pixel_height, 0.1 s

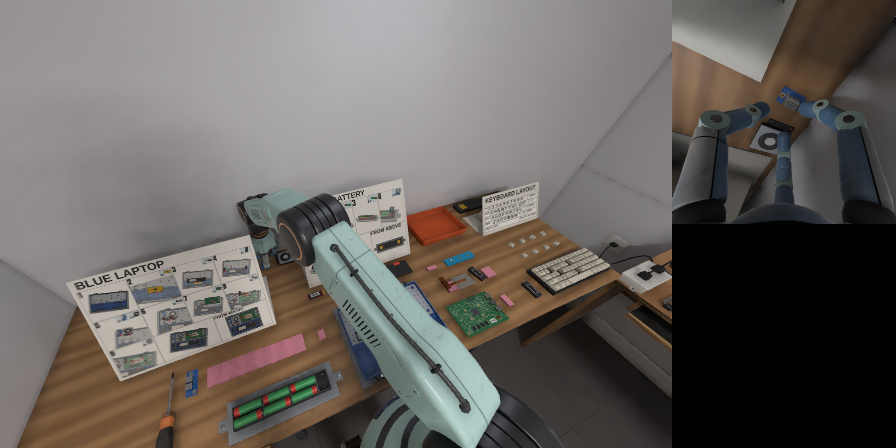R -258 704 543, -7 100 6, -34 -8 94, 40, tips 0 -27 146, 24 14 147, -25 14 147. Base. Camera 754, 0 70 72, 100 0 0

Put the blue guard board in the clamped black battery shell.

R264258049500500501499t500500500i501501500m500500500 B500500500
